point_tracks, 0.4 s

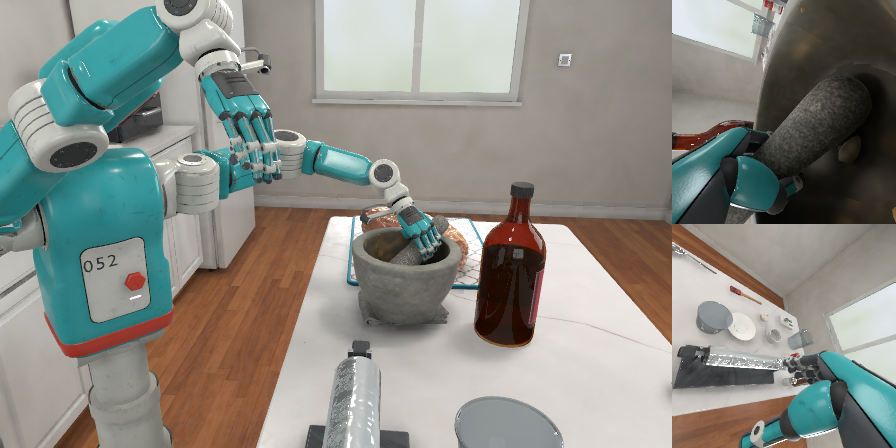R -84 -60 513, 0 93 36, 63 28 -72, 63, tips 10 -8 81, 14 69 82, 3 70 83, -8 70 80, -19 69 68. L 161 58 953, 36 87 35, -32 -24 92, 11, tips 11 -22 80, 14 -46 81, 3 -39 81, -8 -35 77, -17 -45 72. Camera 500, 0 -93 -36
0: (244.5, 36.3, 0.469)
1: (231.5, 155.8, 0.543)
2: (274.3, 172.3, 0.482)
3: (0.010, -0.008, 0.081)
4: (0.014, 0.069, 0.082)
5: (0.003, 0.070, 0.083)
6: (-0.008, 0.070, 0.080)
7: (-0.019, 0.069, 0.068)
10: (401.3, 197.3, 0.911)
11: (417.6, 251.7, 0.967)
12: (425.5, 256.6, 0.939)
13: (0.011, -0.022, 0.080)
14: (0.014, -0.046, 0.081)
15: (0.003, -0.039, 0.081)
16: (-0.008, -0.035, 0.077)
17: (-0.017, -0.045, 0.072)

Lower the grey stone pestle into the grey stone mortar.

0: (244.1, 36.3, 0.469)
1: (231.1, 155.9, 0.542)
2: (273.9, 172.3, 0.482)
10: (401.2, 197.2, 0.912)
11: (417.0, 251.2, 0.970)
12: (426.0, 256.7, 0.937)
13: (0.011, -0.018, 0.080)
14: (0.014, -0.048, 0.081)
15: (0.003, -0.042, 0.081)
16: (-0.008, -0.038, 0.077)
17: (-0.017, -0.049, 0.072)
